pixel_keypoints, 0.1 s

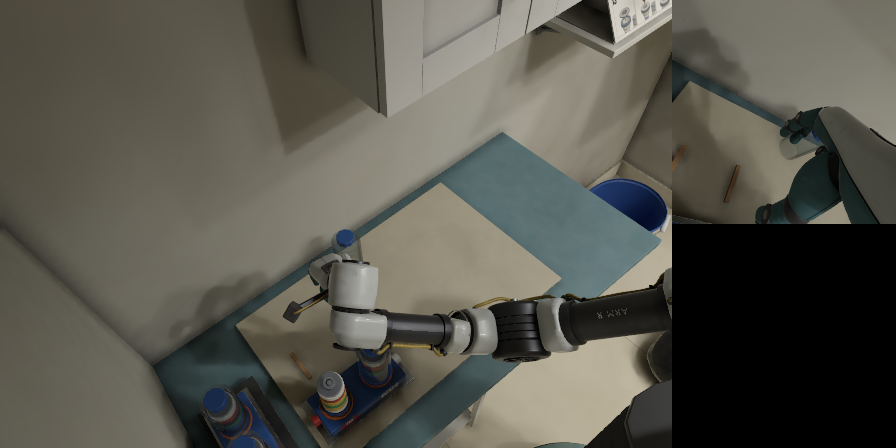R -10 143 1009, 12 59 80, -45 -68 57, 82, tips 15 -2 124, 24 96 125, 7 96 125, -10 41 66, -21 39 59. Base. Camera 1965, -12 -59 -80

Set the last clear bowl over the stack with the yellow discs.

R489531532511610528485551529t500500500i500500500m500500500r500500500l500500500 B500500500
